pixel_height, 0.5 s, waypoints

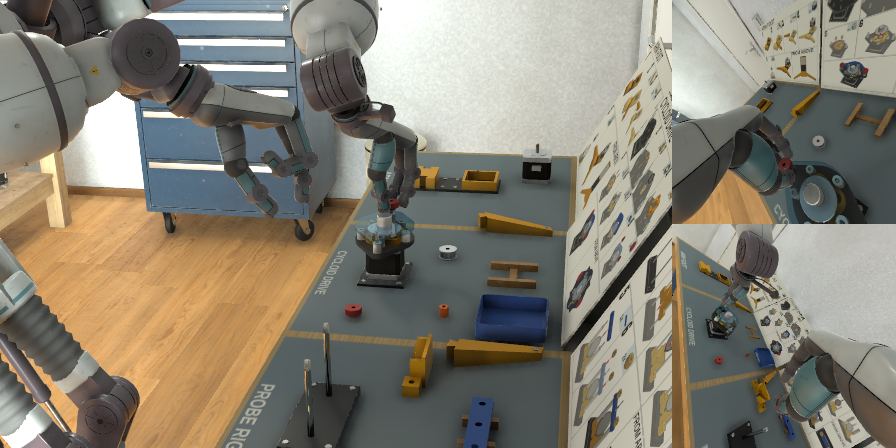R -82 433 1179, 30 95 -13, 85 -20 48, 11, tips 22 36 153, 23 81 155, 9 54 92. L 70 578 1547, -1 100 0, -62 0 -78, 16, tips 21 -38 153, 34 -74 154, 9 -73 154. Base. Camera 691, -1 37 93, 100 4 0

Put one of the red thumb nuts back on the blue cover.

R284194258500500500501t500499500i500500500m499500500 L390197112498617500485t501482495i499507498m500509496 B500500500
